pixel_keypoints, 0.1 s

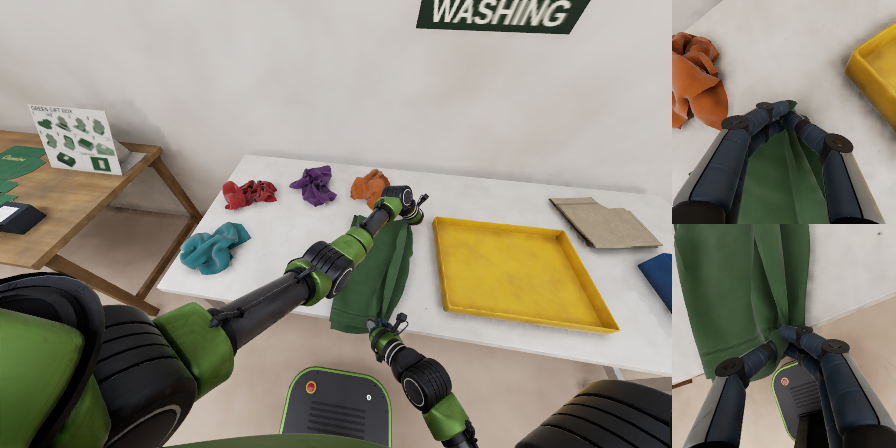R 134 307 700, 6 6 100, 88 46 -8, 0, tips 0 -5 145, 12 3 145, -12 5 148. L 293 -35 928, 24 0 97, 70 69 -17, 0, tips 0 7 146, 12 -3 147, -12 -5 147. Base. Head 8 52. Camera 790, 0 -61 -79

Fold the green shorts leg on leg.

R550675509541649507547654507t500531479i500478487m500472483 L574490516573492514569487514t500483491i500514493m500512495 B500500500
